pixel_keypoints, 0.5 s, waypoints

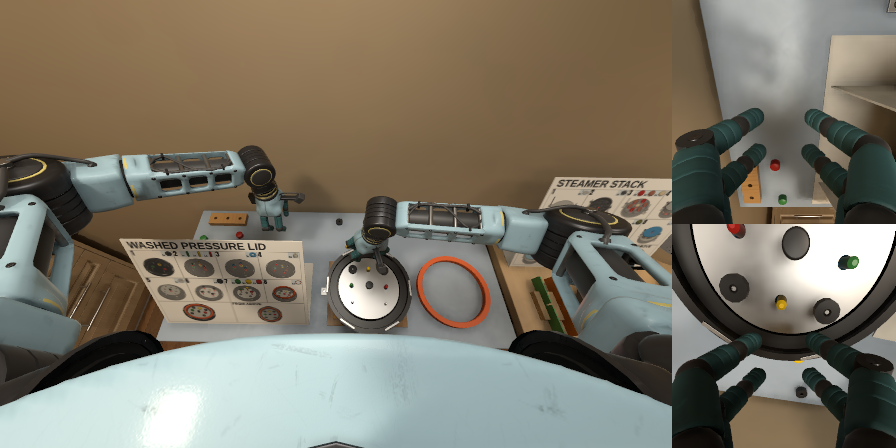R 86 79 654, -2 42 91, -98 18 -11, 36, tips 19 -26 131, 19 26 131, -19 25 131, -19 -25 131. L -171 -12 666, 0 49 87, -3 87 -49, 34, tips 18 25 131, 19 -25 131, -19 -25 131, -19 25 131. Base. Head 0 60. Camera 730, 0 -49 -87

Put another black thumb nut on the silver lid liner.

R595475613590500594571504596t500500500i500500500m500501500r500498500 L432456499442503503443483496t500501500i500500500m500500500r500500500 B500500500
